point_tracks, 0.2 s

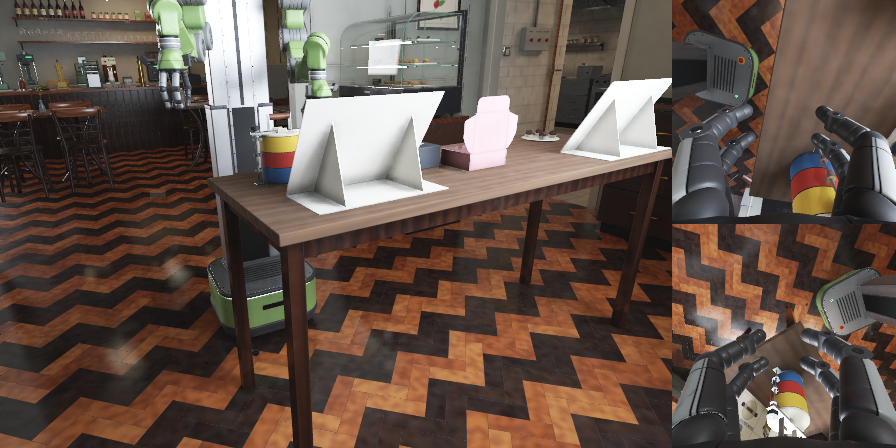R -467 -355 1287, 2 94 34, 0 -34 94, 38, tips 18 -27 147, 18 27 146, -18 27 146, -18 -27 146. L -59 -347 1525, 2 94 35, 67 25 -70, 70, tips 18 43 147, 18 -43 146, -18 -43 147, -18 42 146. Base. Camera 1160, -2 -94 -34
0: (170.8, 59.4, 1.246)
1: (173.4, 103.7, 1.260)
2: (180.2, 102.0, 1.314)
3: (0.018, -0.027, 0.147)
4: (0.018, 0.027, 0.146)
5: (-0.018, 0.027, 0.146)
6: (-0.018, -0.027, 0.146)
10: (316.9, 88.0, 1.484)
11: (326.5, 125.0, 1.494)
12: (309.9, 122.7, 1.557)
13: (0.018, 0.043, 0.147)
14: (0.018, -0.043, 0.146)
15: (-0.018, -0.043, 0.147)
16: (-0.018, 0.042, 0.146)
base: (0.000, 0.000, 0.000)

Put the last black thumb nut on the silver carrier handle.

0: (169.8, 59.0, 1.248)
1: (172.6, 103.2, 1.261)
2: (179.4, 101.6, 1.316)
10: (315.9, 87.3, 1.485)
11: (325.6, 124.3, 1.495)
12: (309.1, 122.1, 1.559)
14: (0.018, -0.043, 0.147)
16: (-0.018, 0.043, 0.147)
base: (-0.023, -0.005, -0.073)
